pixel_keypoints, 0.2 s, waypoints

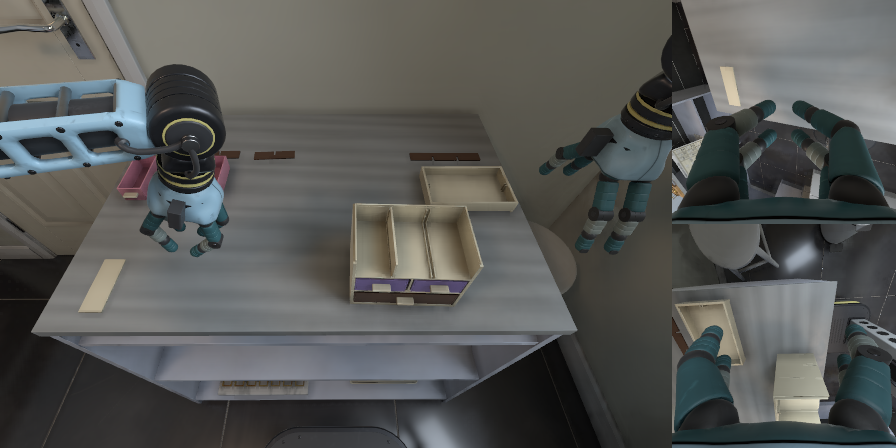R 344 -29 457, 0 60 80, -5 80 -60, 112, tips 19 -71 129, 19 71 129, -19 71 129, -19 -71 129. L -220 19 474, -34 57 75, 94 22 26, 16, tips 18 16 131, 19 -16 131, -19 -16 131, -19 16 131. Base. Head 0 53. Camera 525, 0 -60 -80

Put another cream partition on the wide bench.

R800365501t500500500i500501499m500500500r500500500 L378406440405501457376497467t500500499i500499499m500500500r500500500 B500500500
